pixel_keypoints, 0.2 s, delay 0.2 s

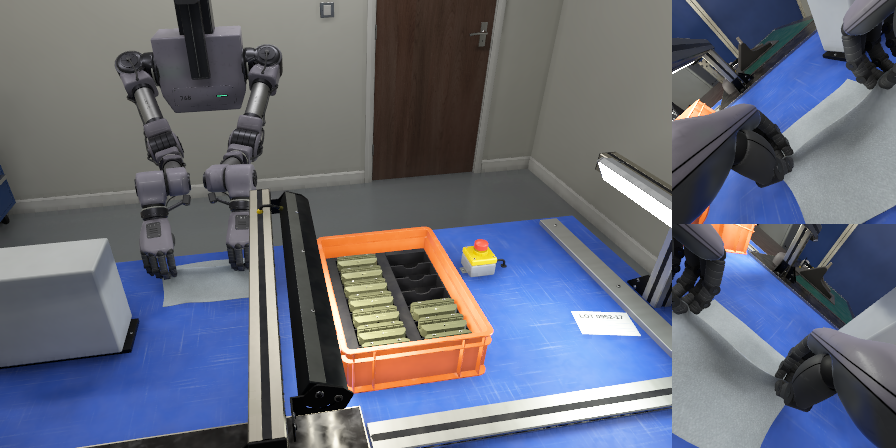R -419 120 1248, 4 86 51, 25 48 -84, 0, tips 16 43 121, 21 56 124, 5 58 124, -12 56 122, -30 56 109. L -253 105 1269, 0 86 50, -5 -50 86, 0, tips 16 -42 122, 21 -56 124, 5 -56 124, -11 -53 122, -30 -54 109. Base. Camera 1645, -2 -85 -53

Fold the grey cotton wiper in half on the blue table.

R325499503336552509337559510t501503499i500498499m500500500r500500500l499501500 L399489504403540512401551508t501494498i500505499m500501500r500501500l500501500
